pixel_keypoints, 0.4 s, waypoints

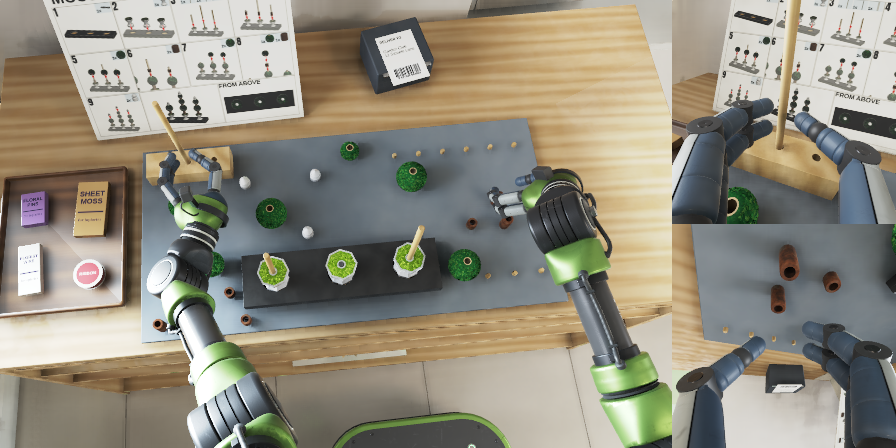R 310 -61 1054, -28 -11 95, -83 53 -18, 34, tips 0 -26 145, 12 25 147, -12 25 147. L -273 -115 1069, -36 -84 41, 93 -35 11, 19, tips 0 19 146, 12 -18 147, -12 -18 146. Camera 1082, -1 -33 -94

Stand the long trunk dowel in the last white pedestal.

R715453500685434501660460500t500500500i500500500m500500500 L361465491354376492330389491t500500500i500500499m500500500
